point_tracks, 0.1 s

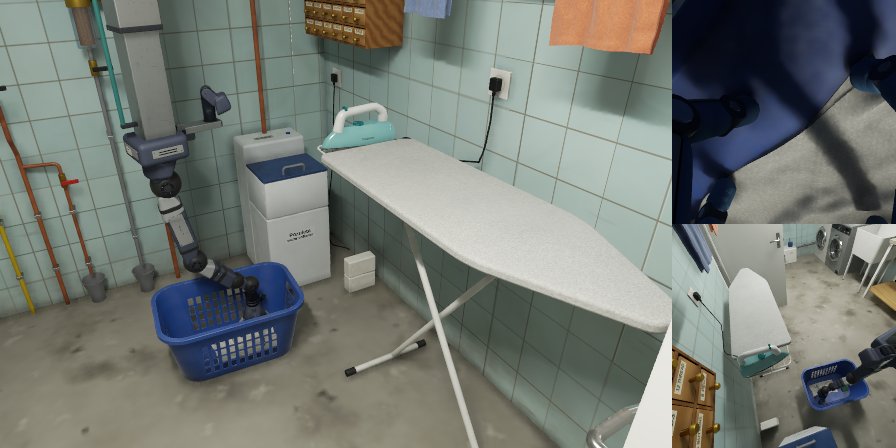R -357 472 2206, 1 87 49, 43 44 -79, 124, tips 0 -33 147, 65 0 147, 0 107 134, -66 0 147. Base. Camera 1466, -2 -88 -47
0: (252.5, 307.5, 2.147)
1: (250.3, 319.0, 2.263)
2: (260.0, 338.7, 2.149)
3: (0.000, -0.033, 0.147)
4: (0.065, 0.000, 0.147)
5: (0.000, 0.107, 0.134)
6: (-0.066, 0.000, 0.147)
base: (0.000, 0.000, 0.000)

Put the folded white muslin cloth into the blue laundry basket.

0: (252.5, 307.8, 2.148)
1: (250.1, 319.4, 2.263)
2: (259.8, 339.0, 2.150)
4: (0.069, 0.000, 0.147)
6: (-0.069, 0.000, 0.146)
